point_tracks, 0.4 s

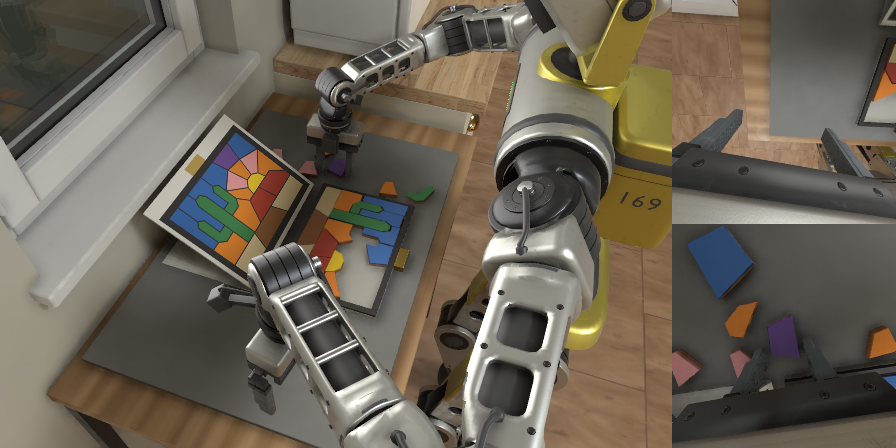R -2 -126 1191, 0 67 75, 95 22 -20, 52. L -58 194 722, -1 66 75, 50 -65 58, 110. Base. Camera 839, 0 -66 -75
0: (334.4, 123.0, 1.101)
1: (318.9, 163.2, 1.198)
2: (349.9, 169.7, 1.184)
10: (286.7, 320.3, 0.632)
11: (316.6, 330.0, 0.759)
12: (264.2, 407.7, 0.684)
base: (0.000, 0.000, 0.000)

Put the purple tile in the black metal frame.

0: (334.5, 123.1, 1.102)
1: (319.8, 163.4, 1.198)
2: (349.0, 169.6, 1.185)
